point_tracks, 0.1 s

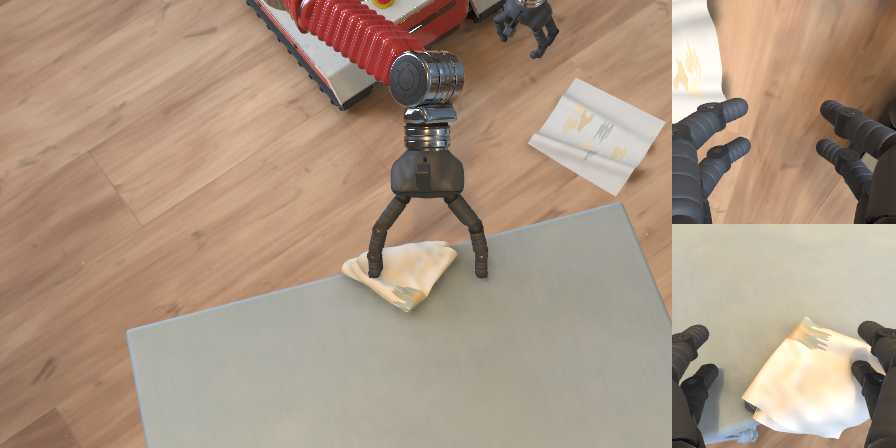R 118 53 1432, 2 99 13, -99 0 12, 118, tips 19 -67 147, 18 67 147, -18 67 147, -18 -67 147. L 395 -389 2357, 5 42 91, -81 -52 29, 57, tips 18 36 147, 18 -37 147, -18 -37 146, -18 37 146. Camera 2164, -6 -42 -91
0: (426.4, 170.7, 1.416)
1: (481.7, 264.4, 1.423)
2: (373.2, 264.2, 1.440)
3: (0.019, -0.067, 0.147)
4: (0.018, 0.067, 0.147)
5: (-0.018, 0.067, 0.147)
6: (-0.018, -0.067, 0.147)
10: (528.4, 4.0, 2.248)
11: (507.1, 29.4, 2.368)
12: (538.3, 46.5, 2.346)
13: (0.018, 0.036, 0.147)
14: (0.018, -0.037, 0.147)
15: (-0.018, -0.037, 0.146)
16: (-0.018, 0.037, 0.146)

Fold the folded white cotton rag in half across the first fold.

0: (433.5, 168.7, 1.417)
1: (489.2, 262.0, 1.425)
2: (380.7, 262.2, 1.442)
5: (-0.018, 0.066, 0.146)
10: (528.4, 3.9, 2.248)
11: (507.0, 29.4, 2.367)
12: (538.4, 46.5, 2.345)
13: (0.018, 0.037, 0.146)
15: (-0.018, -0.036, 0.147)
16: (-0.018, 0.036, 0.147)
